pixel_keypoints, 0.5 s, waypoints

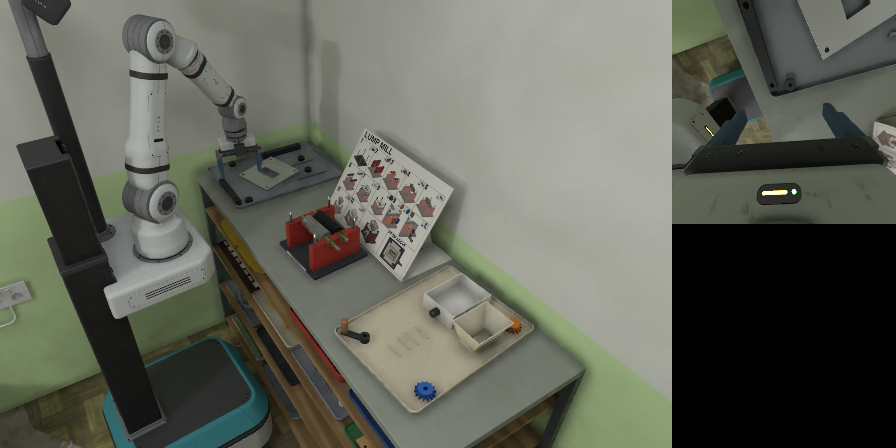R -309 -172 1707, 1 81 59, 94 -21 27, 110. Base. Camera 1018, 0 -80 -60

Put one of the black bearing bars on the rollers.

R387379548373433543409418551 B500500500
